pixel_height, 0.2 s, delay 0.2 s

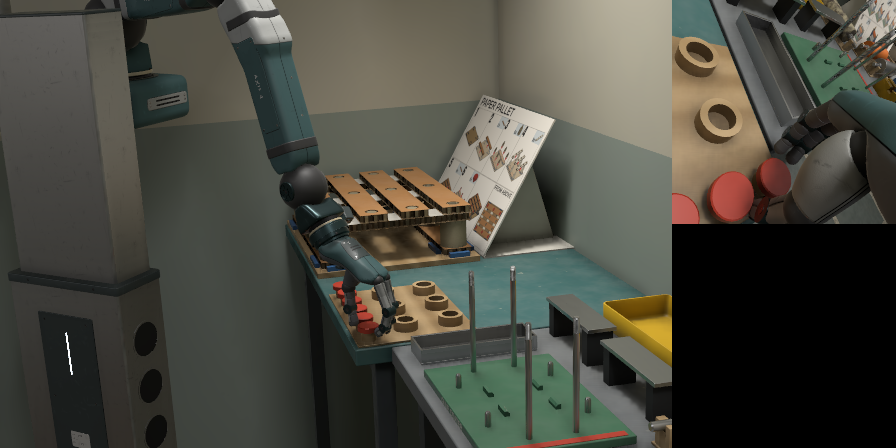R 20 543 1445, 0 100 0, 72 0 -69, 47, tips 15 16 125, 21 78 125, 4 78 125. Base. Camera 563, -1 25 97, 100 6 0

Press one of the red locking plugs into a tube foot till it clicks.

R368321020500500500485t501512499i500492500m500492500 B500500500
